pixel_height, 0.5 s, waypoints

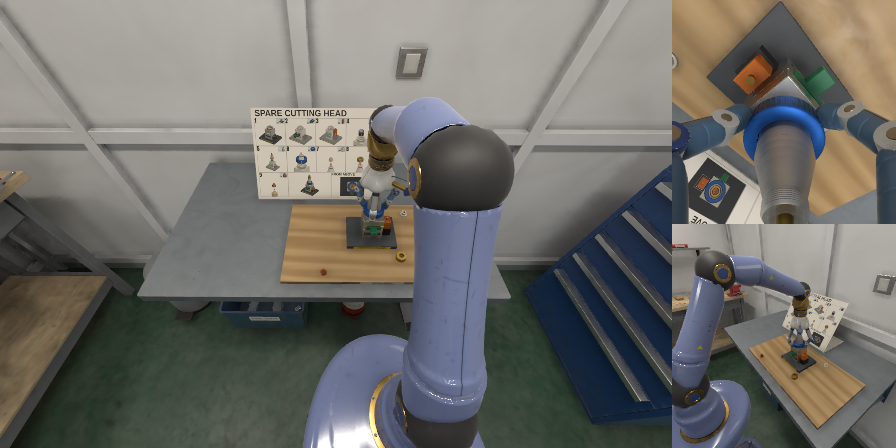R 106 522 519, 0 100 0, -95 0 -32, 52, tips 0 -35 146, 31 17 146, -28 16 146. Base. Camera 647, 0 75 66, 100 0 0

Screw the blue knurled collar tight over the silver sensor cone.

R372207127500637500485t500513496i483490494m513492495 B500500500
